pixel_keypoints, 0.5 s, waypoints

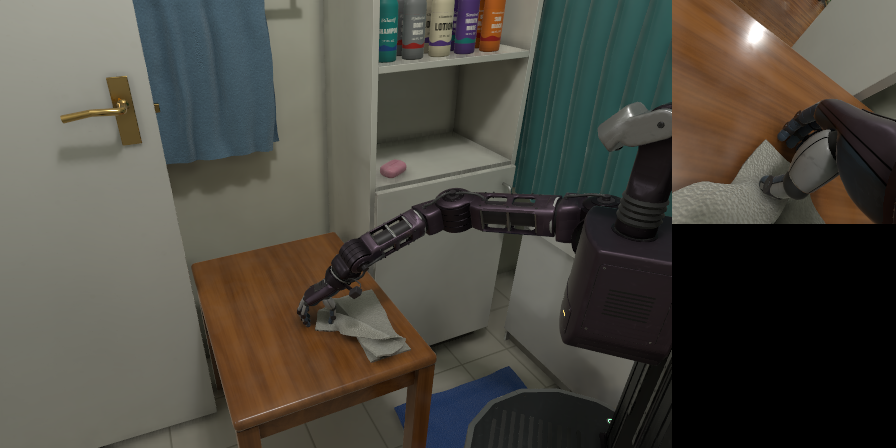R -42 238 1179, 5 87 49, -100 6 -1, 43, tips 13 11 104, 18 67 105, 3 67 105, -11 67 102, -23 68 92. Camera 1299, -2 -87 -49

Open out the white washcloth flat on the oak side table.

R479585501492643501472645501t500504500i500490500m500490500r500490500l500489500
